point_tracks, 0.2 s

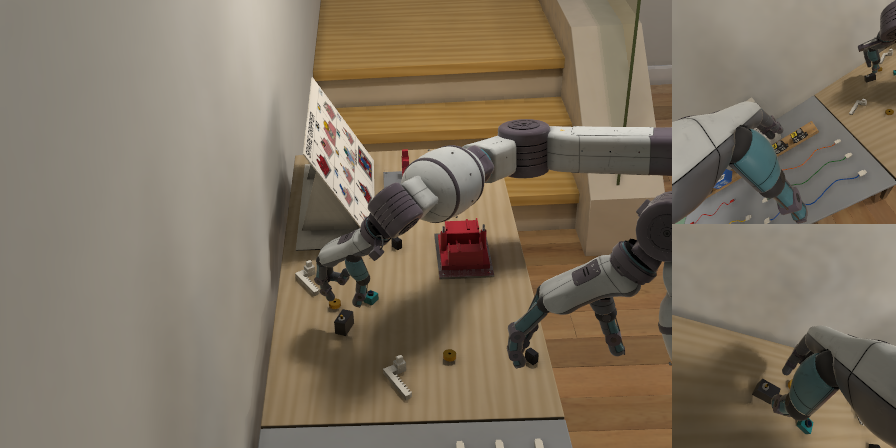R 15 151 1928, 7 84 54, -91 -17 38, 23, tips 21 28 153, 22 88 155, 8 54 93. L 339 181 1347, 7 84 54, 100 -5 -5, 119, tips 21 14 152, 30 -130 154, 6 -130 154. Base. Camera 1257, -7 -84 -54
0: (338.7, 247.7, 1.863)
1: (351.9, 297.1, 1.919)
2: (333.0, 293.0, 1.936)
3: (0.021, 0.028, 0.153)
4: (0.022, 0.088, 0.155)
5: (0.008, 0.054, 0.093)
10: (572.4, 281.0, 1.282)
11: (614.6, 344.8, 1.343)
12: (518.7, 348.6, 1.351)
13: (0.021, 0.014, 0.152)
14: (0.030, -0.130, 0.154)
15: (0.006, -0.130, 0.154)
base: (0.000, 0.000, 0.000)

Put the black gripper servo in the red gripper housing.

0: (338.8, 248.7, 1.864)
1: (352.0, 298.0, 1.921)
2: (333.0, 293.9, 1.937)
3: (0.021, 0.027, 0.153)
4: (0.022, 0.089, 0.155)
5: (0.009, 0.054, 0.093)
10: (572.4, 281.0, 1.282)
11: (614.5, 344.8, 1.344)
12: (518.6, 348.5, 1.351)
